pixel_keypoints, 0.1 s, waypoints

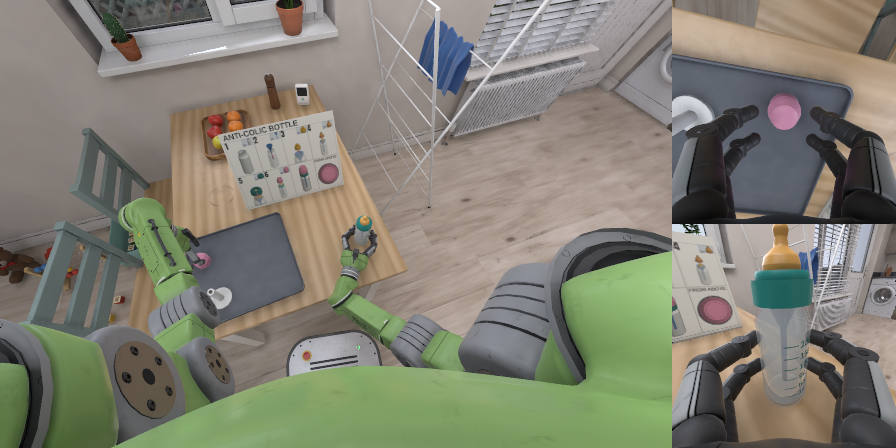R 95 34 891, 30 -80 52, 95 26 -15, 48, tips 19 -32 146, 18 32 146, -18 32 146, -18 -32 146. L -483 104 833, 0 49 87, -50 -75 43, 56, tips 19 36 146, 18 -36 147, -18 -36 146, -18 36 147. Base. Camera 1606, 0 -49 -87

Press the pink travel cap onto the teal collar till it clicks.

R516556500518510499532515501t500532488i501455480m501455481r501546479 L338521500355533497361556503t500500500i500499500m500500500r500500499 B499500500
